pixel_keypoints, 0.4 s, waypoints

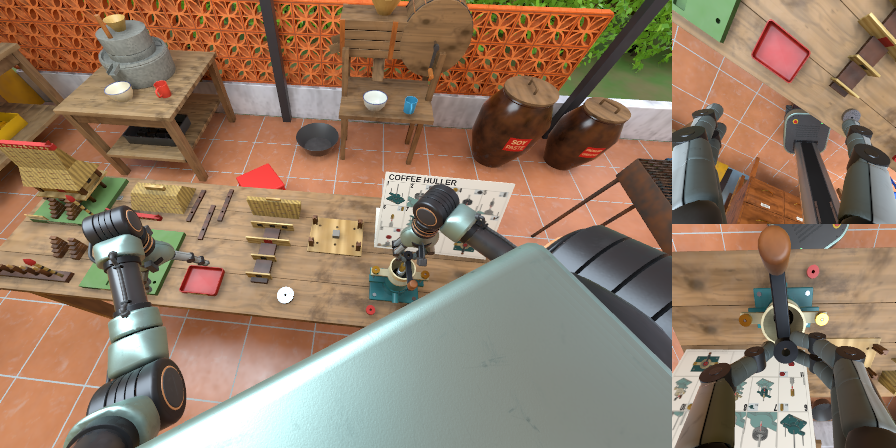R 204 89 740, 0 53 85, -100 -6 4, 15, tips 0 -17 144, 12 15 145, -12 16 145. L -429 133 708, 0 54 84, 90 -37 24, 126, tips 0 75 145, 12 -74 147, -12 -74 147. Base. Head -26 57. Camera 1680, 0 -54 -84

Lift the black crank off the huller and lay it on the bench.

R581512498574544498566544497t500526487i500481491m500478490 L314542500 B500500500
